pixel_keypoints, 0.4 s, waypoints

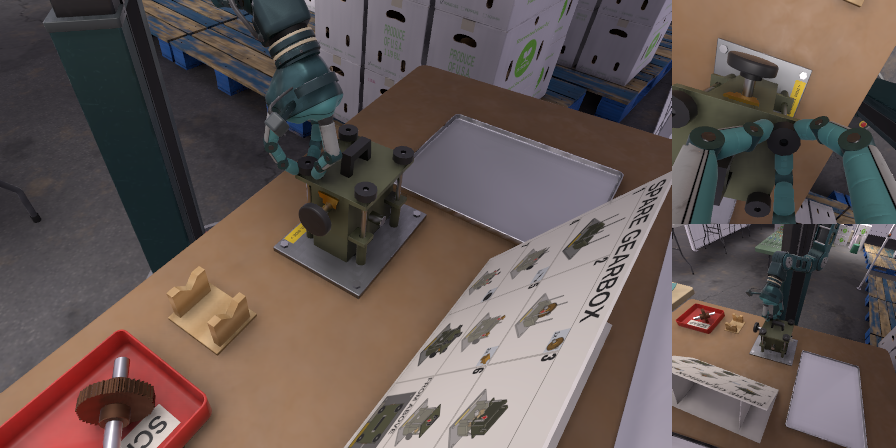R -41 -88 671, 0 71 70, -68 -52 52, 23, tips 0 -20 151, 17 10 151, -17 10 151. Base. Camera 571, 1 -71 -70

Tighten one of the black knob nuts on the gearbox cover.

R468296500482419498461398502t500496500i503502500m498502500 B500500500
